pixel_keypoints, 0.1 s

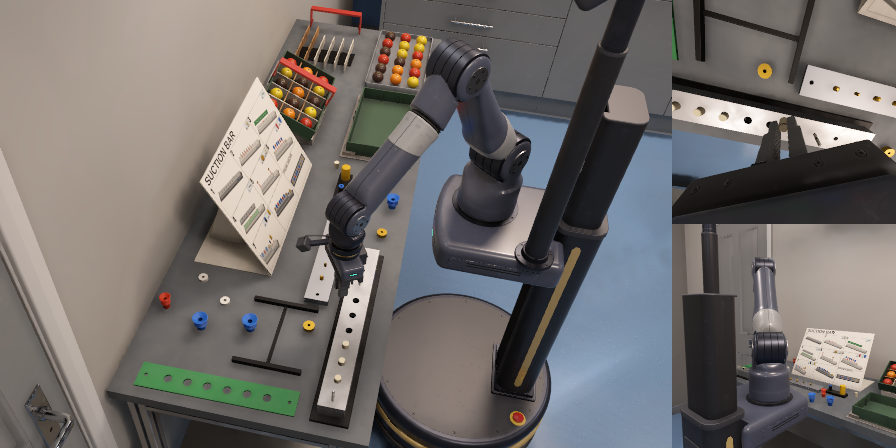R 11 137 1437, -6 70 71, -32 -68 65, 13. Base. Camera 1213, 5 -71 -71

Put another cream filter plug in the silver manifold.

R511568480510631482505617479 B500500500
